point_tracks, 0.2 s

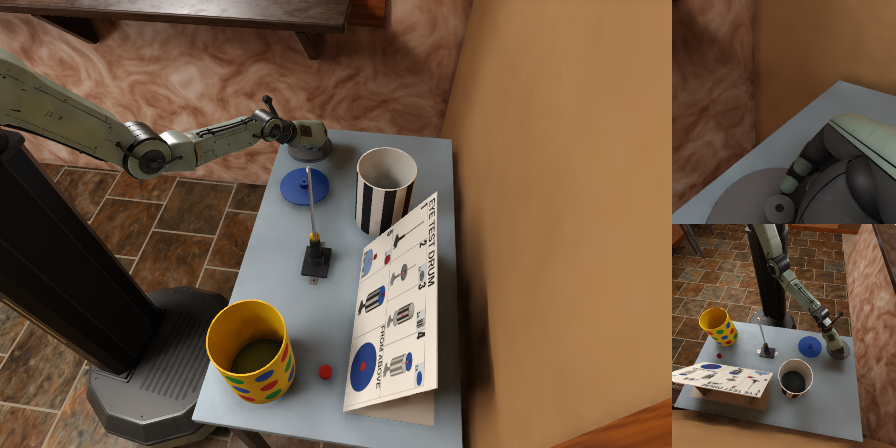R -86 -272 1354, -7 12 99, 99 -14 9, 29, tips 20 22 149, 20 90 150, 8 52 90, -13 49 80. Camera 1715, -1 -60 -80
0: (308.9, 126.4, 1.235)
1: (301.0, 140.3, 1.352)
2: (316.1, 138.5, 1.356)
3: (0.020, 0.022, 0.149)
4: (0.020, 0.090, 0.150)
5: (0.008, 0.052, 0.090)
6: (-0.013, 0.049, 0.080)

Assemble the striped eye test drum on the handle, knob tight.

0: (308.9, 126.4, 1.235)
1: (301.3, 140.3, 1.352)
2: (315.9, 138.5, 1.356)
3: (0.020, 0.024, 0.149)
4: (0.020, 0.088, 0.150)
